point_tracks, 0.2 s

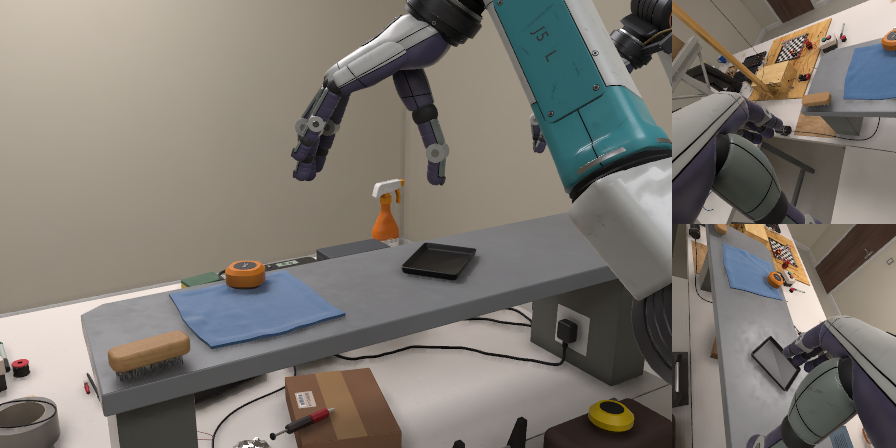R 347 -114 993, 2 95 30, -98 -4 20, 86, tips 15 -3 122, 21 98 121, 4 98 123, -12 98 120, -28 97 101. L 33 -51 619, 1 96 30, 96 7 -28, 93, tips 15 10 122, 21 -103 119, 4 -105 123, -13 -106 119, -28 -102 98. Camera 409, -1 -96 -30
0: (581.8, 59.6, 0.957)
1: (613.1, 145.3, 0.982)
2: (536.3, 143.8, 1.003)
3: (0.015, -0.003, 0.122)
4: (0.021, 0.098, 0.121)
5: (0.004, 0.098, 0.123)
6: (-0.012, 0.098, 0.120)
7: (-0.028, 0.097, 0.101)
10: (371.5, 27.8, 0.583)
11: (433.6, 169.2, 0.603)
12: (311.6, 163.0, 0.634)
13: (0.015, 0.010, 0.122)
14: (0.021, -0.103, 0.119)
15: (0.004, -0.105, 0.123)
16: (-0.013, -0.106, 0.119)
17: (-0.028, -0.102, 0.098)

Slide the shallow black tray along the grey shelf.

0: (556.7, 75.6, 0.984)
1: (580.2, 157.6, 1.017)
2: (520.6, 157.8, 1.023)
3: (0.015, 0.008, 0.122)
4: (0.021, 0.087, 0.123)
5: (0.004, 0.087, 0.123)
6: (-0.012, 0.087, 0.120)
7: (-0.027, 0.090, 0.104)
10: (371.9, 27.2, 0.583)
11: (434.0, 168.6, 0.603)
12: (311.9, 162.4, 0.634)
